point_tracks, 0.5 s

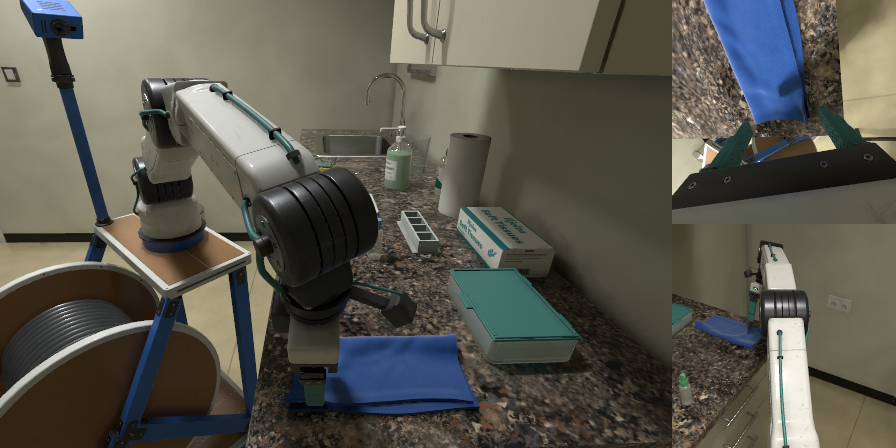R -24 163 436, -3 73 69, 0 69 -73, 92. Camera 415, 2 -90 -43
0: (314.8, 297.6, 0.354)
1: (317.5, 313.9, 0.477)
2: (314.0, 400.7, 0.395)

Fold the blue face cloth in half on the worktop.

0: (378.1, 240.6, 0.411)
1: (366.3, 286.1, 0.526)
2: (375.7, 356.1, 0.412)
